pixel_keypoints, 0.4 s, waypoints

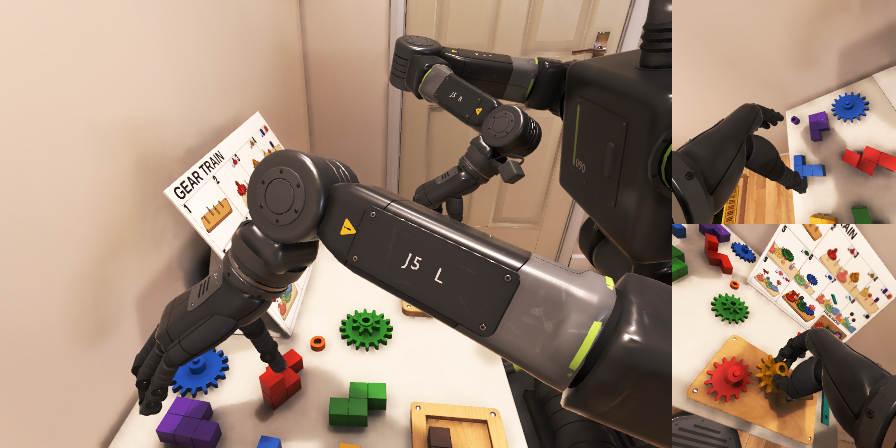R 177 29 715, 3 87 50, -99 -4 13, 15, tips 15 32 124, 24 62 126, 6 62 125, -10 43 56, -22 42 51. L -120 153 406, 4 86 50, 99 -12 12, 96, tips 15 12 123, 21 -106 124, 4 -106 125, -13 -107 122, -28 -104 102. Base. Camera 1235, -4 -86 -50

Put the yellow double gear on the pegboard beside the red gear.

R602436505600527505590526502t502513496i498492497m500494498r500500500l500500500 B500500500
